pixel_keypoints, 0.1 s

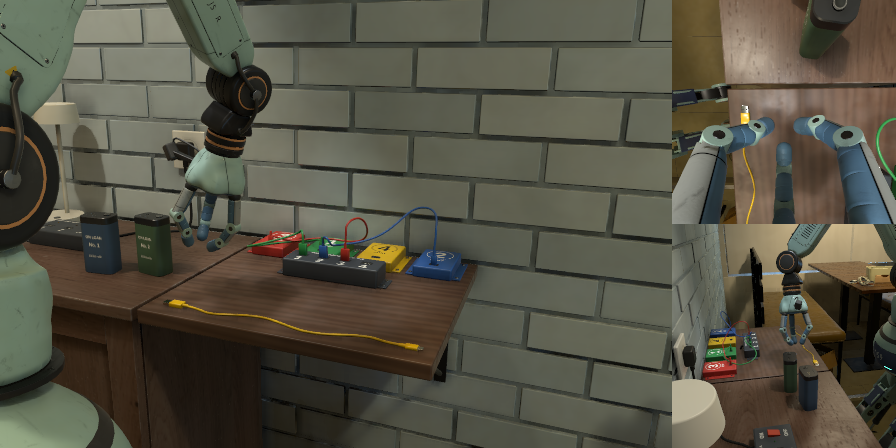R -216 22 932, -29 89 34, 76 0 65, 25, tips 0 -20 147, 18 10 146, -18 10 147. Base. Camera 1159, 1 -97 -26

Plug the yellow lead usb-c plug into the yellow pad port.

R382424492350525495374528488t500500500i500500500m500500500
